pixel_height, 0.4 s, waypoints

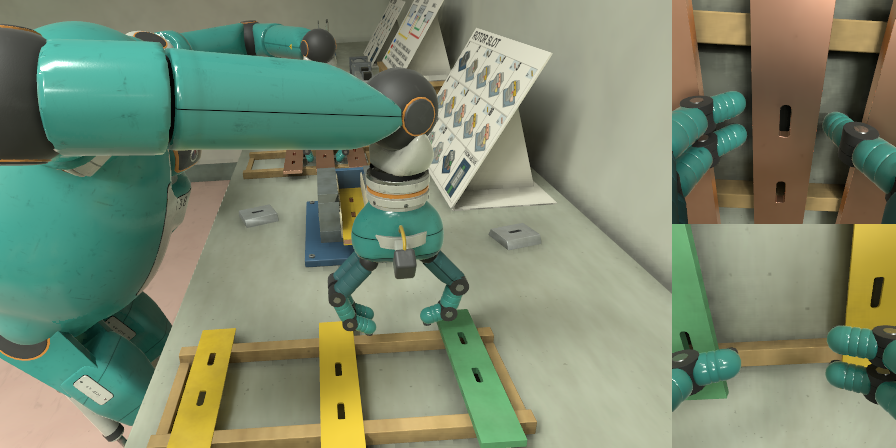R 49 349 475, 0 100 0, -100 0 -4, 48, tips 0 -33 129, 12 32 130, -12 32 130. L -44 376 1161, 0 100 -1, -100 0 -4, 49, tips 0 34 145, 12 -32 147, -12 -32 147. Base. Camera 401, -2 43 90, 100 5 0

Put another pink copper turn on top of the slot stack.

R396325051500500500500t500500500i500500500m500500500 L324154025500500500483t500488500i500511500m500511500 B500500500
